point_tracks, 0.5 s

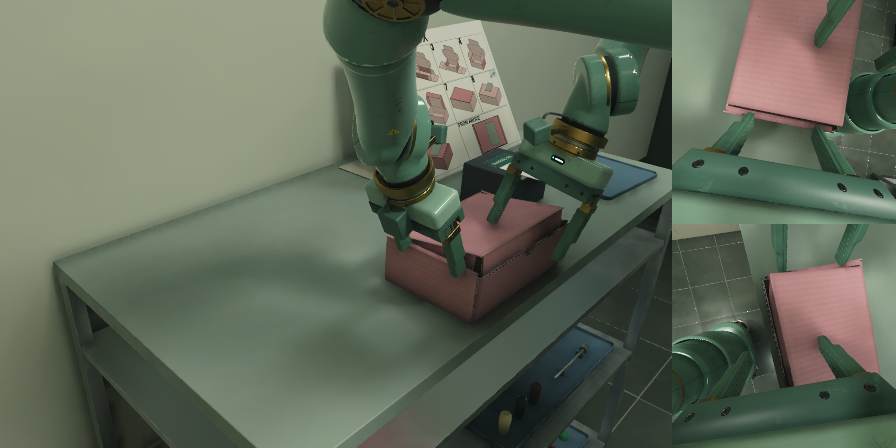R 256 11 806, -35 87 34, -68 -49 55, 91. L 122 38 784, 31 67 68, 68 34 -65, 79. Base. Camera 1290, 1 -89 -45
0: (568.9, 150.0, 0.765)
1: (562.1, 252.7, 0.776)
2: (491.8, 211.8, 0.836)
10: (407.6, 186.7, 0.703)
11: (459.1, 266.8, 0.752)
12: (399.6, 238.4, 0.816)
base: (0.000, 0.000, 0.000)

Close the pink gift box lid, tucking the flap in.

0: (568.0, 156.6, 0.768)
1: (561.7, 258.8, 0.778)
2: (491.8, 218.2, 0.839)
10: (407.3, 192.3, 0.707)
11: (458.3, 272.5, 0.755)
12: (398.9, 244.0, 0.820)
